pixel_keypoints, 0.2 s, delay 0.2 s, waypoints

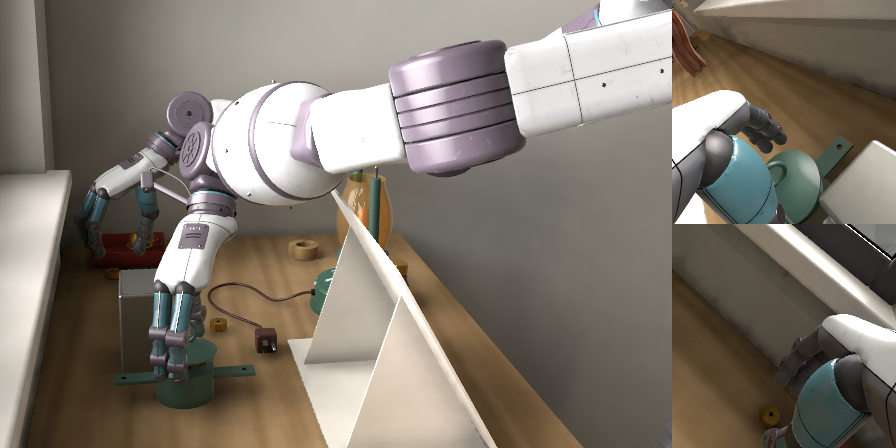R -372 35 1615, -13 96 25, -86 1 -50, 50, tips 22 23 153, 34 94 155, 9 93 155. L -196 157 1217, -3 95 30, 11 -30 95, 109, tips 21 7 153, 34 -123 155, 9 -123 154. Base. Camera 598, 3 -95 -30

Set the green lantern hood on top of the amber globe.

R283450502295550501260551504t500502500i500496500m500498500 L346549500360650498335711502i500500500m500500500 B500500500
